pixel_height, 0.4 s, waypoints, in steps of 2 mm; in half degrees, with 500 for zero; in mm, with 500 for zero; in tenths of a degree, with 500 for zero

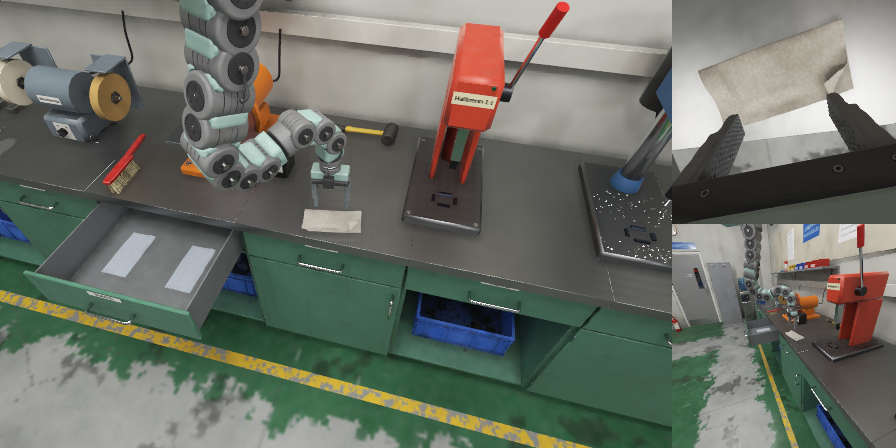R -13 922 934, 2 100 -1, 99 -2 -15, 87. Base. Camera 1876, 0 74 67, 100 0 0

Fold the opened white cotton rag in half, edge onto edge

R336206466499528496442 B500500500
